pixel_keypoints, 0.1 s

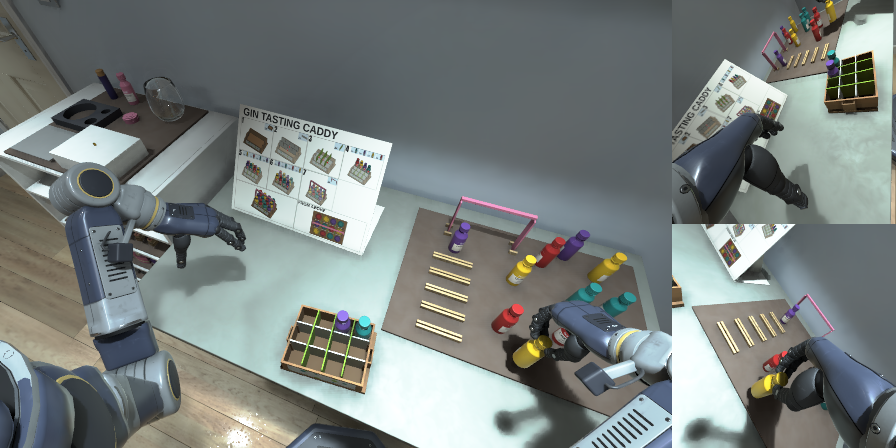R 367 207 549, 0 63 78, -12 -77 62, 15, tips 15 32 124, 23 63 125, 6 62 125, -9 40 59, -21 40 53. L -249 60 631, 0 63 77, -92 30 -25, 96, tips 15 12 123, 21 -106 124, 4 -106 125, -13 -107 122, -28 -104 102. Base. Camera 711, 0 -63 -78

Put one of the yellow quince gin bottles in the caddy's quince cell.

R765620445721675462714656447t501512496i499494498m499495498r499501498l500500499 L354484500 B500500500
